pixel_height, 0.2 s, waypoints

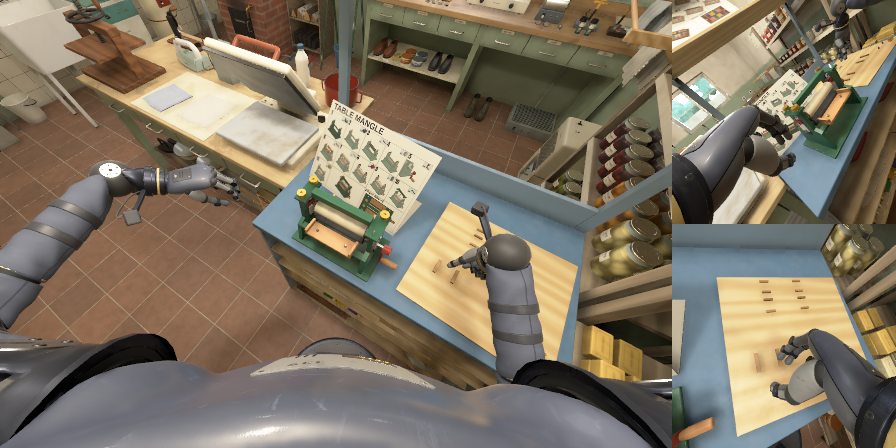R 335 613 249, -35 93 14, 92 31 24, 36, tips 15 21 124, 24 72 126, 6 72 126, -10 40 66, -21 39 60. L -275 497 379, 41 90 15, -84 43 -32, 20, tips 15 -30 125, 24 -64 126, 7 -64 126, -10 -40 66, -22 -39 59. Base. Camera 747, 0 85 52, 100 0 0

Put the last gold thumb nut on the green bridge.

R484288110493521492501t500500500i500500500m500501500r500500500l500500500 L229198251500500500501t500501500i500500500m500500500r500500499l500500500 B500500500
